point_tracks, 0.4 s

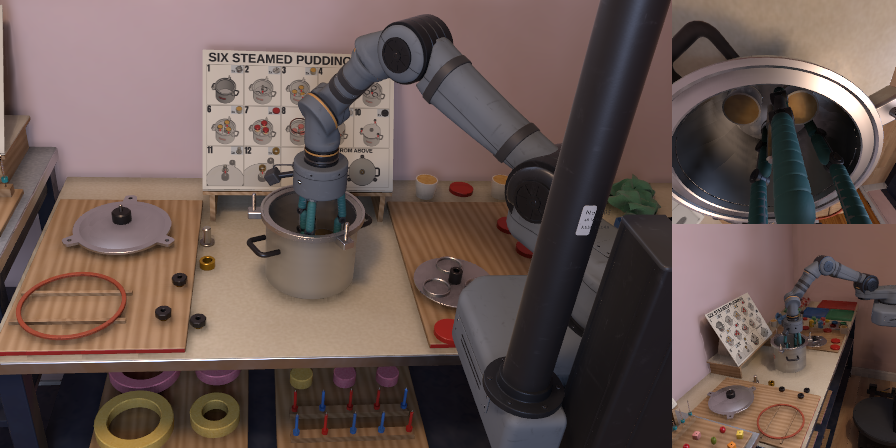R -39 50 1388, -6 84 54, 67 43 -60, 61. Base. Camera 864, 7 -84 -54
0: (318.2, 195.6, 1.323)
1: (302.1, 239.0, 1.412)
2: (329.1, 257.7, 1.363)
base: (0.000, 0.000, 0.000)

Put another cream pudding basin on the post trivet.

0: (318.4, 197.5, 1.324)
1: (302.4, 240.8, 1.412)
2: (328.8, 259.2, 1.365)
